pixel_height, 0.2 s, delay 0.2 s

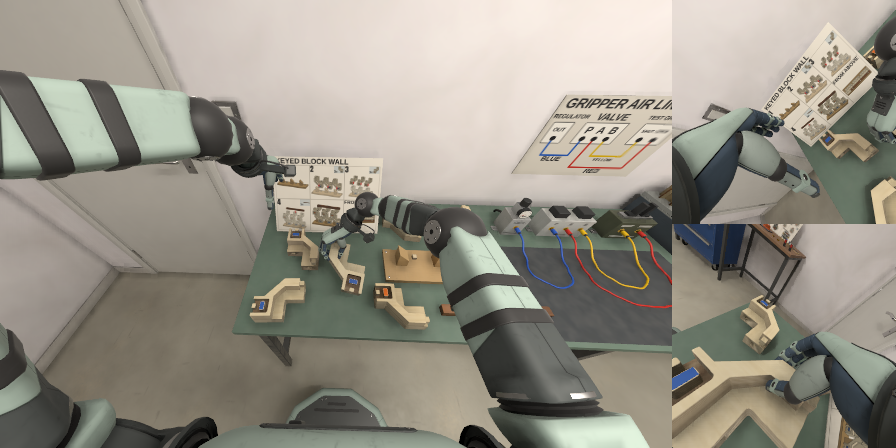R -9 593 391, 0 96 -27, -100 0 -2, 20, tips 10 22 104, 18 54 105, 3 56 105, -10 53 101. L -144 343 409, 0 100 0, -2 0 -100, 81, tips 13 10 103, 18 -89 104, 3 -89 105, -11 -90 102. Base. Camera 728, 0 75 66, 100 0 0

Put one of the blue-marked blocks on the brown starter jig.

R333254139503500499484t509538480i499479491m501488496r500496500 L274190385 B500500500
